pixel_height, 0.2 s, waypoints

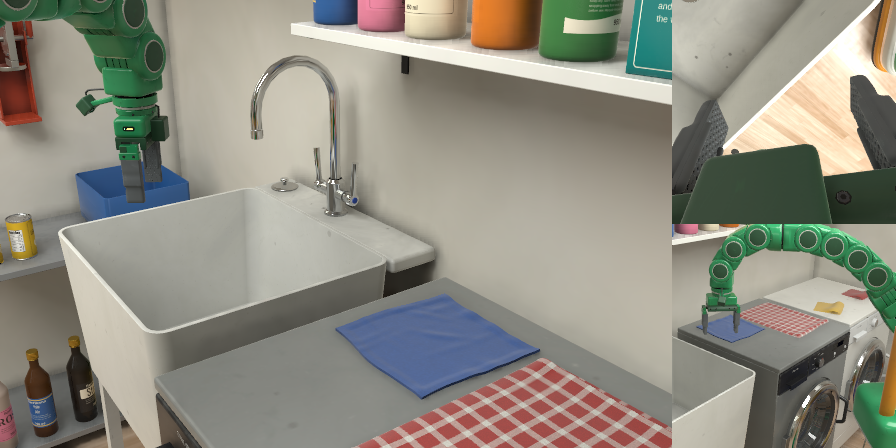R -323 380 1141, 0 100 0, -4 0 -100, 94. Camera 889, 0 37 93, 100 1 0

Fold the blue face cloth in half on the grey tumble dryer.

R167191504499492499500
